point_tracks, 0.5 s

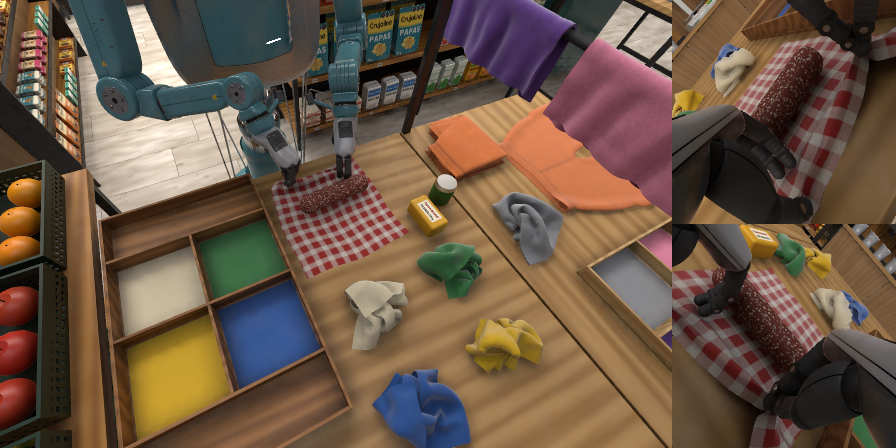R -119 -115 761, -4 53 85, 67 64 -37, 0, tips 13 48 122, 22 46 124, 4 50 126. L 12 -153 824, -3 54 84, -14 -84 53, 31, tips 15 -22 124, 21 -68 125, 4 -68 125. Base. Camera 1379, 4 -53 -85
0: (282.8, 141.1, 0.660)
1: (285.4, 175.0, 0.765)
2: (290.3, 179.6, 0.758)
3: (0.013, 0.048, 0.122)
4: (0.022, 0.046, 0.124)
5: (0.004, 0.050, 0.126)
10: (341.9, 132.4, 0.723)
11: (338.2, 160.3, 0.837)
12: (341.0, 174.2, 0.810)
13: (0.015, -0.022, 0.124)
14: (0.021, -0.068, 0.125)
15: (0.004, -0.068, 0.125)
base: (0.000, 0.000, 0.000)

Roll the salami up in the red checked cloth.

0: (282.9, 141.3, 0.660)
1: (285.5, 175.1, 0.765)
2: (290.4, 179.8, 0.758)
3: (0.018, 0.069, 0.112)
4: (0.019, 0.033, 0.117)
5: (0.005, 0.040, 0.121)
10: (341.9, 133.4, 0.726)
11: (338.7, 163.0, 0.836)
12: (340.6, 172.7, 0.818)
13: (0.015, -0.030, 0.125)
14: (0.022, -0.060, 0.126)
15: (0.004, -0.059, 0.125)
